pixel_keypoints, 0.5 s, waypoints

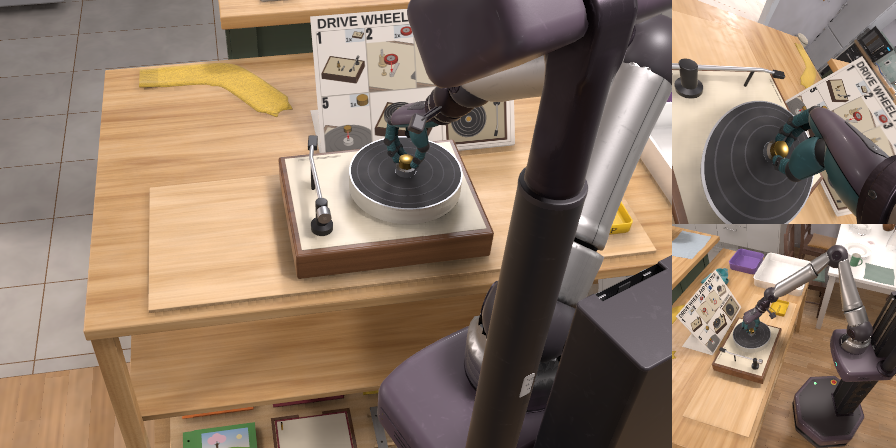R 129 -120 1512, 2 72 69, -72 -47 51, 18, tips 14 29 124, 24 63 125, 6 62 125, -10 43 56, -22 42 51. Base. Camera 1112, 0 -72 -69

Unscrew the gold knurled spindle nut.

R573319501576399508563401493t503515495i499492497m500495498r500500500l500500500 B500500500
